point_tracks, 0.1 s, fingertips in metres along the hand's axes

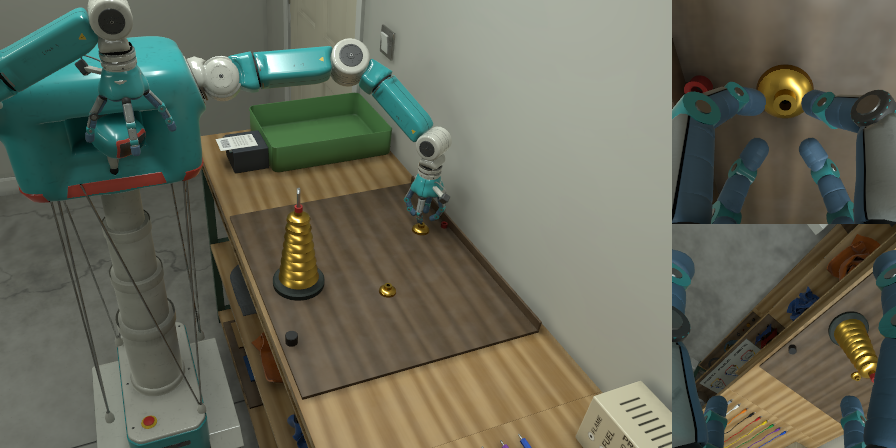R -378 -172 1128, -4 80 60, 94 -18 30, 126, tips 0 -73 123, 72 0 123, 0 72 123, -72 0 123. L 232 -26 1623, -4 80 60, -41 53 -74, 35, tips 0 24 123, 25 0 123, 0 -24 123, -24 0 123. Base. Camera 998, 3 -80 -60
0: (119.2, 68.1, 1.056)
1: (88.8, 135.4, 1.106)
2: (170.8, 124.7, 1.150)
3 thumb: (0.000, -0.073, 0.123)
4 index: (0.072, 0.000, 0.123)
5 middle: (0.000, 0.072, 0.123)
6 ring: (-0.072, 0.000, 0.123)
10: (427.9, 175.0, 1.552)
11: (418.8, 218.7, 1.603)
12: (425.2, 208.0, 1.644)
13 thumb: (0.000, 0.024, 0.123)
14 index: (0.025, 0.000, 0.123)
15 middle: (0.000, -0.024, 0.123)
16 ring: (-0.024, 0.000, 0.123)
base: (0.000, 0.000, 0.000)

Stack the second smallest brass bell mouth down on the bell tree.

10: (427.4, 178.6, 1.556)
11: (418.3, 222.1, 1.607)
12: (424.7, 211.3, 1.648)
16 ring: (-0.024, 0.000, 0.122)
